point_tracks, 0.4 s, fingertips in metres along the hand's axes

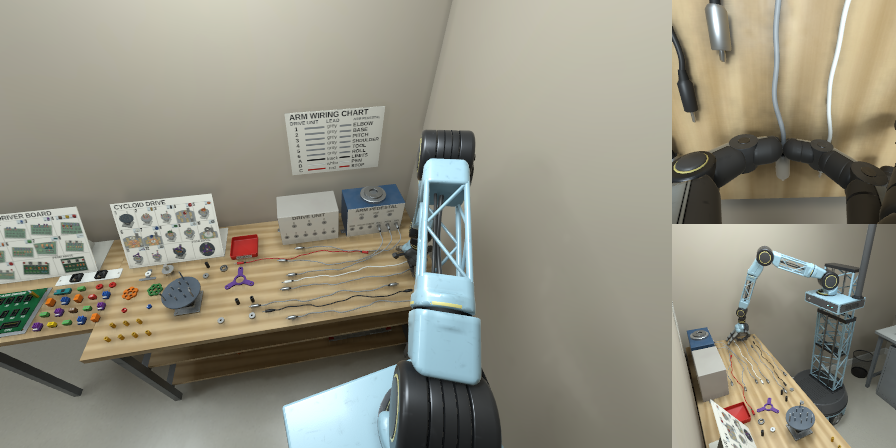R 341 201 1278, 7 65 75, -15 -74 66, 0, tips 0 -14 158, 30 117 163, 0 9 160, -30 118 163. Base. Camera 1075, 0 -70 -71
0: (414.8, 252.5, 1.187)
1: (411.8, 269.7, 1.271)
2: (410.3, 266.0, 1.284)
3 thumb: (0.000, -0.014, 0.158)
4 index: (0.030, 0.117, 0.163)
5 middle: (0.000, 0.009, 0.160)
6 ring: (-0.030, 0.118, 0.163)
base: (0.000, 0.000, 0.000)

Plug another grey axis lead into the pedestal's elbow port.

0: (415.4, 250.8, 1.180)
1: (412.3, 268.3, 1.263)
2: (410.8, 264.6, 1.276)
3 thumb: (0.000, -0.010, 0.156)
5 middle: (0.000, 0.004, 0.157)
6 ring: (-0.030, 0.117, 0.163)
